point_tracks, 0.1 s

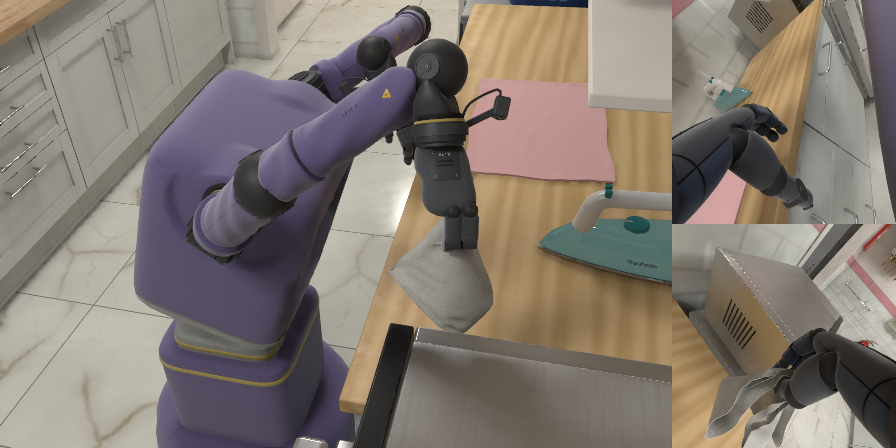R 146 17 859, 6 75 65, 1 65 -76, 0, tips 17 35 103, 26 48 105, 7 48 105. L 136 -163 1494, 15 75 65, -47 -52 71, 75, tips 17 5 106, 26 -86 107, 7 -86 107. Camera 1730, -6 -79 -61
0: (460.1, 156.8, 0.780)
1: (453.7, 231.8, 0.866)
2: (456.0, 242.8, 0.851)
3: (0.017, 0.035, 0.103)
4: (0.026, 0.048, 0.105)
5: (0.007, 0.048, 0.105)
10: (393.5, 97.2, 1.416)
11: (387.4, 136.3, 1.528)
12: (411.2, 156.3, 1.460)
13: (0.017, 0.005, 0.106)
14: (0.026, -0.086, 0.107)
15: (0.007, -0.086, 0.107)

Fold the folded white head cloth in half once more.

0: (460.8, 157.5, 0.779)
1: (454.3, 232.6, 0.865)
2: (456.6, 243.6, 0.850)
3: (0.019, 0.043, 0.100)
4: (0.026, 0.042, 0.102)
5: (0.007, 0.046, 0.104)
10: (393.5, 97.3, 1.416)
11: (387.4, 136.4, 1.528)
12: (411.1, 156.4, 1.460)
14: (0.026, -0.085, 0.106)
15: (0.007, -0.085, 0.107)
